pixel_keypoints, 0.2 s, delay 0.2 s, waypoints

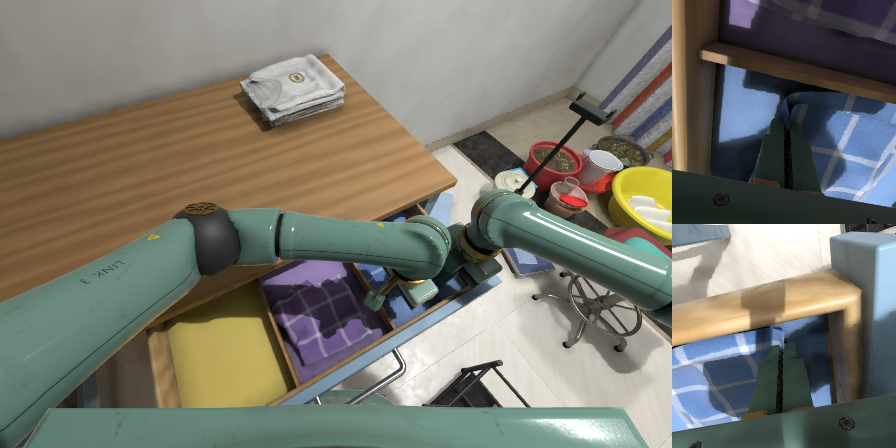R 229 112 583, -13 58 80, 47 75 -47, 2. L 129 136 568, 5 50 87, -48 -75 46, 3. Base. Head 0 57. Camera 1275, 0 -54 -84

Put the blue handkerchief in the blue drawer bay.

R638542501606579498611589503 L573575501561600496566610501 B500500500 E498502
